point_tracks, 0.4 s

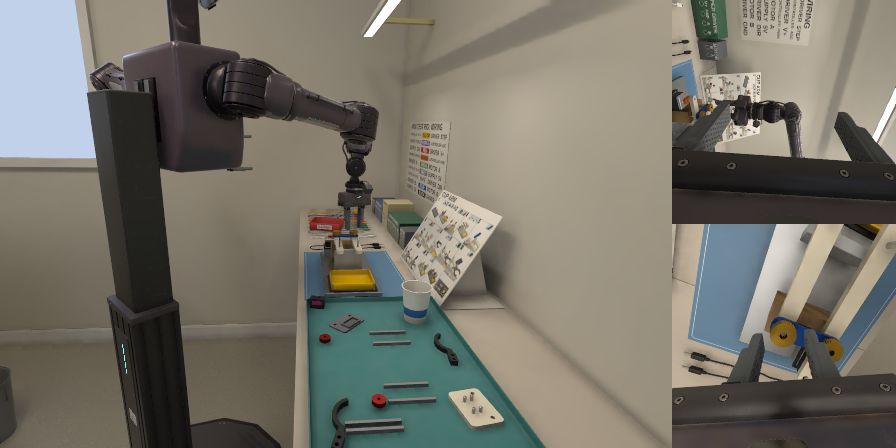R 63 5 1315, -2 97 25, -85 12 -52, 42. L -336 -274 1425, 100 0 5, 2 -97 -25, 110. Base. Camera 1349, 2 -97 -26
0: (353.8, 191.0, 1.284)
1: (359.8, 223.4, 1.331)
2: (345.5, 225.5, 1.299)
10: (216.0, 151.3, 1.419)
11: (246.9, 134.4, 1.408)
12: (248.4, 168.7, 1.441)
base: (0.000, 0.000, 0.000)

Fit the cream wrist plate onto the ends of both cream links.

0: (352.2, 181.8, 1.223)
1: (362.9, 215.4, 1.278)
2: (339.2, 218.6, 1.230)
10: (215.9, 151.3, 1.419)
11: (246.8, 134.4, 1.408)
12: (248.3, 168.7, 1.441)
